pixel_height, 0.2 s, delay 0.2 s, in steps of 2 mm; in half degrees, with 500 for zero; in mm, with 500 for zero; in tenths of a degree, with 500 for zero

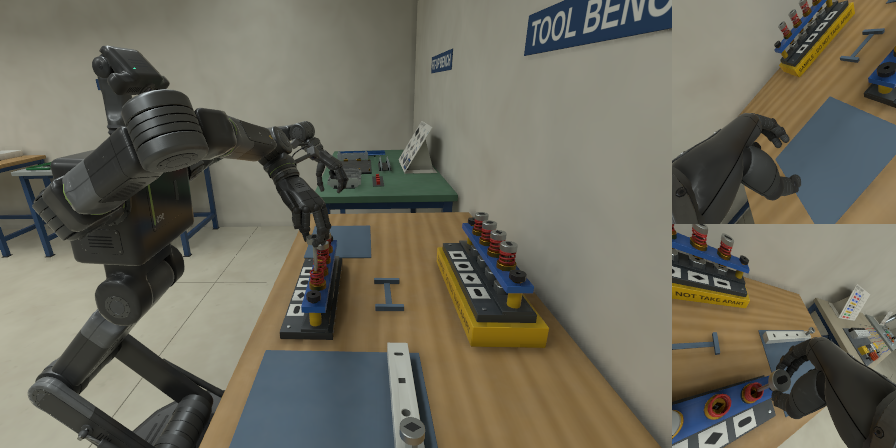R -63 311 754, 2 100 -2, 66 -3 -75, 25, tips 14 28 124, 24 69 125, 6 67 125, -10 42 56, -22 42 51. L -31 338 1277, 0 100 0, -93 0 37, 50, tips 15 -14 124, 24 -80 125, 6 -80 125, -10 -40 66, -21 -39 60. Base. Camera 1359, -1 35 94, 100 4 0

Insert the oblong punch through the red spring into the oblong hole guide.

R312238523500500501485t503525491i498484496m500488496r500499501l500500500 L330187511500500500499t500500500m500500500l500500500
